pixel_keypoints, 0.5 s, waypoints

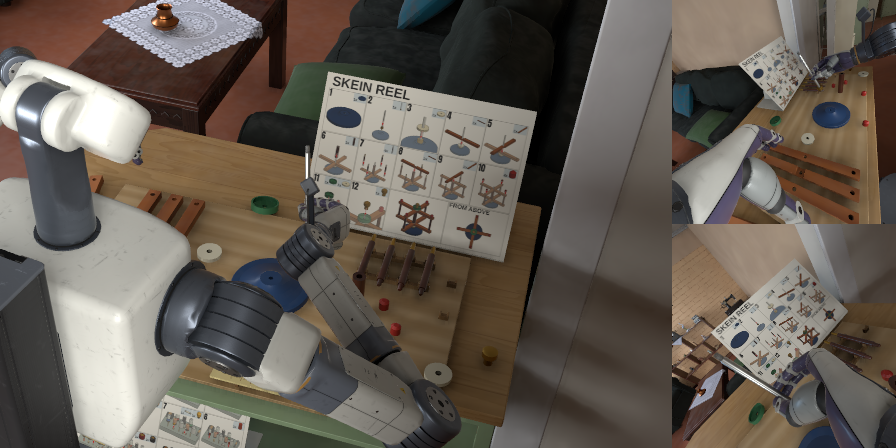R -47 -30 1667, -47 -26 84, 88 -11 46, 5, tips 15 36 124, 24 56 125, 6 56 125, -10 42 56, -22 42 51. L -415 -105 1658, 11 92 37, -88 27 -40, 96, tips 15 12 123, 21 -106 124, 4 -106 125, -13 -107 122, -28 -104 102. Base. Camera 1928, 6 -77 -64

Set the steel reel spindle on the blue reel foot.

R486556507440512491448506491t502510497i499493498m500495498r500500500l500500500 L257316499239424500301401500 B500501500
